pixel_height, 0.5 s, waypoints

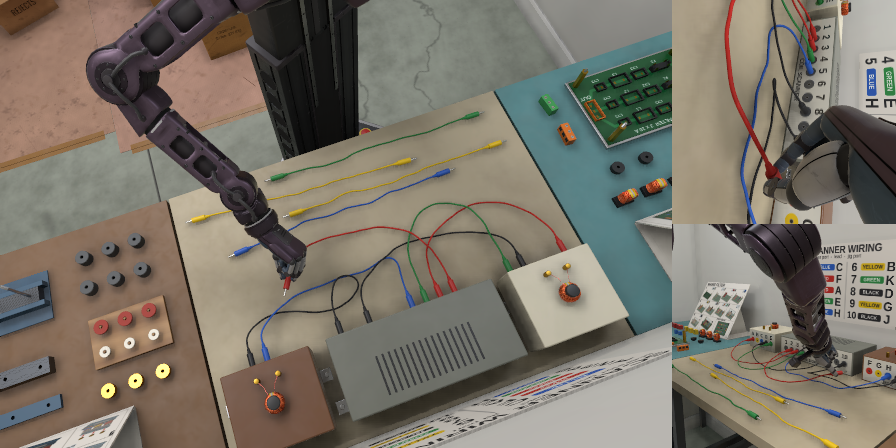R -138 903 237, -14 79 -60, 97 0 -23, 1, tips 12 30 105, 13 50 105, 6 37 56, -9 35 50, -18 34 45. Base. Camera 965, -5 93 36, 100 5 0

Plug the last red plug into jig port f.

R284300058500452500499t501506499i501494498m500500500r500500500l500500500 B500500500
